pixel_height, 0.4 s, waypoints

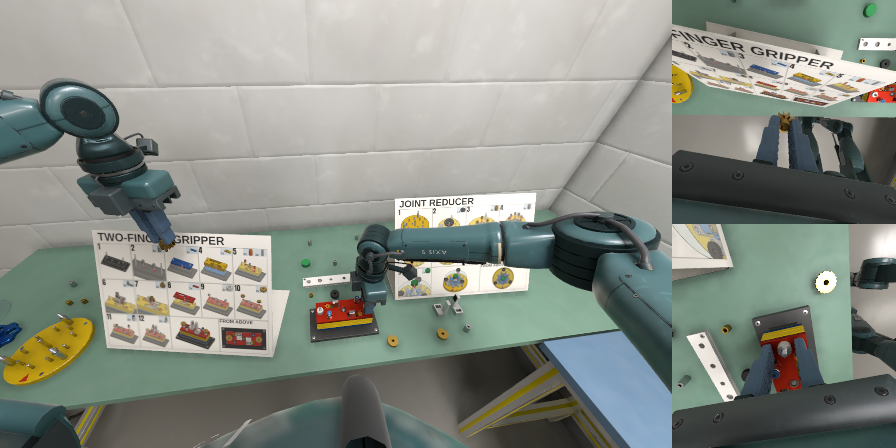R 79 515 328, 0 100 0, 12 0 -99, 27. L -316 267 306, 0 100 0, 100 0 -9, 12. Base. Head 5 38. Camera 596, 0 62 79, 100 0 0

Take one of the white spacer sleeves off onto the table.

R366303078500500501473 L161235329500500500488 B500500500
